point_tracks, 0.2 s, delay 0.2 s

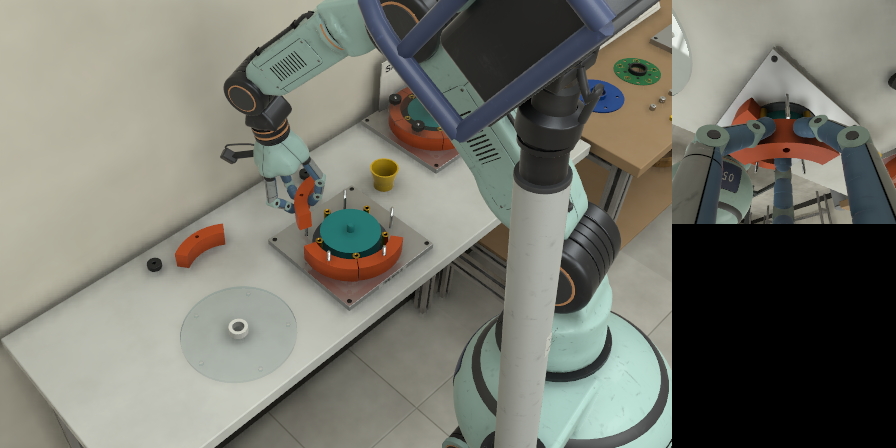R -68 -43 1407, 23 69 69, 57 -67 47, 25, tips 0 -18 145, 16 10 145, -21 11 146. Base. Camera 1932, 1 -69 -72
0: (277.3, 147.1, 1.324)
1: (288.6, 206.8, 1.396)
2: (303.8, 190.1, 1.418)
3: (0.000, -0.018, 0.145)
4: (0.016, 0.010, 0.145)
5: (-0.021, 0.011, 0.146)
base: (0.000, 0.000, 0.000)

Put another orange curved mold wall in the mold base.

0: (282.4, 148.2, 1.334)
1: (295.3, 205.2, 1.409)
2: (306.1, 194.5, 1.423)
3: (-0.001, -0.010, 0.142)
4: (0.011, 0.013, 0.144)
5: (-0.006, 0.000, 0.138)
